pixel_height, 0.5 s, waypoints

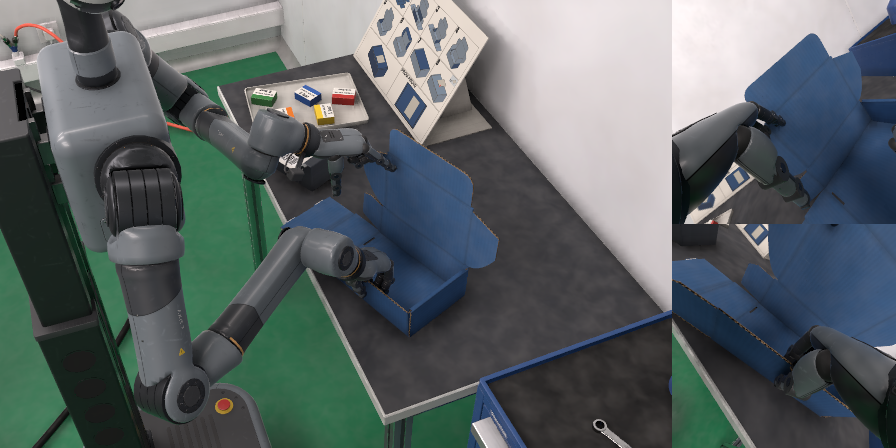R 33 1231 1062, 0 100 0, 73 0 69, 0, tips 17 39 123, 24 53 125, 6 53 124, -13 52 121. L 31 1080 1222, 36 93 11, -89 37 -26, 71, tips 17 13 122, 29 -105 124, 6 -44 75, -13 -40 67. Base. Camera 1271, -1 70 71, 100 2 0

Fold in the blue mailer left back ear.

R364289037500500501500t503520492i499489495m500495498r500496498 L385166176500500500501t500500500i500498499m500500500r500500500 B500500500
